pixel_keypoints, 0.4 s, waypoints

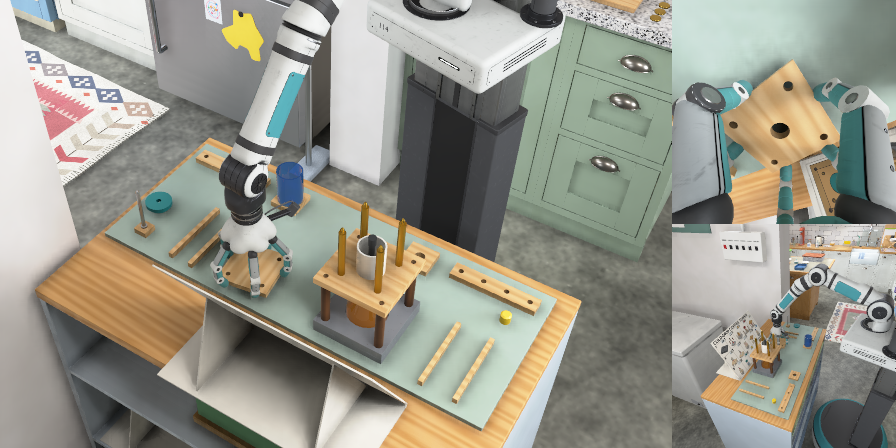R -169 89 1728, -1 71 71, -40 65 -65, 111, tips 0 -68 146, 61 -20 146, 33 51 147, -33 51 147, -60 -19 146. Base. Camera 1333, 2 -70 -71

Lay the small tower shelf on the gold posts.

R412498497429532494402590500t500518499i475508497m503477498r498478498l524508497 B500500500
